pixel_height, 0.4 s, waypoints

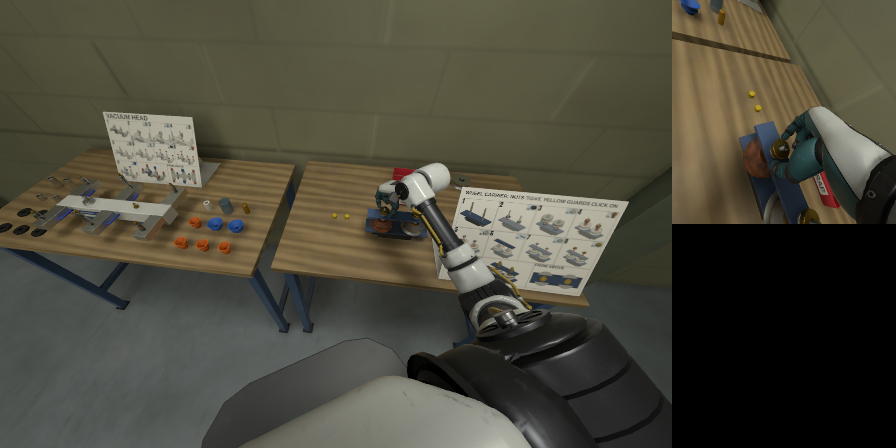R 164 566 536, -1 100 1, -55 -1 83, 23, tips 15 20 125, 15 73 126, 6 43 74, -10 40 66, -21 39 59. Base. Head -22 50. Camera 692, 0 77 64, 100 0 0

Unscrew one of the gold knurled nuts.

R384209125500500500498t500503500i500497500m500500500l500500500 B500500500
